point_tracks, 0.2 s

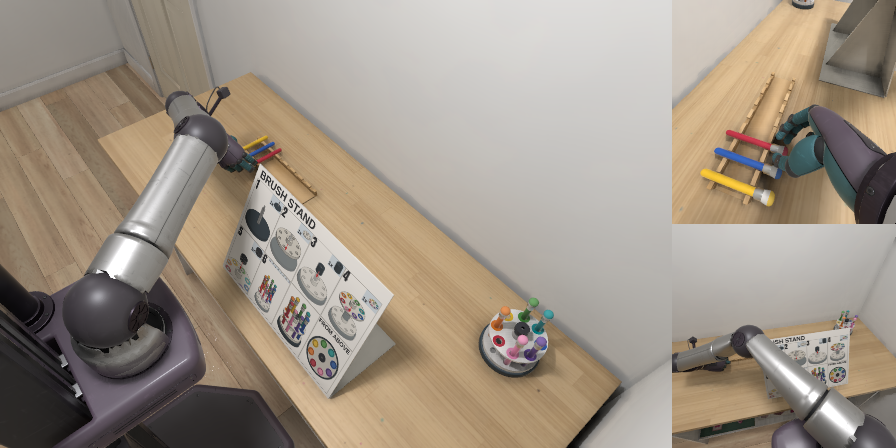R -250 -183 1346, 28 20 94, 62 71 -34, 21, tips 15 29 124, 24 65 125, 6 65 125, -10 41 66, -22 39 60. Base. Camera 1836, 0 -62 -79
0: (226.2, 143.4, 1.233)
1: (243.0, 153.8, 1.353)
2: (251.0, 163.4, 1.339)
3: (0.015, 0.029, 0.124)
4: (0.024, 0.065, 0.125)
5: (0.006, 0.065, 0.125)
6: (-0.010, 0.041, 0.066)
7: (-0.022, 0.039, 0.060)
base: (0.000, 0.000, 0.000)

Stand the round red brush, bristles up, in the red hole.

0: (229.1, 148.4, 1.249)
1: (245.3, 158.3, 1.369)
2: (253.4, 167.8, 1.355)
4: (0.024, 0.064, 0.125)
6: (-0.010, 0.041, 0.065)
7: (-0.021, 0.039, 0.059)
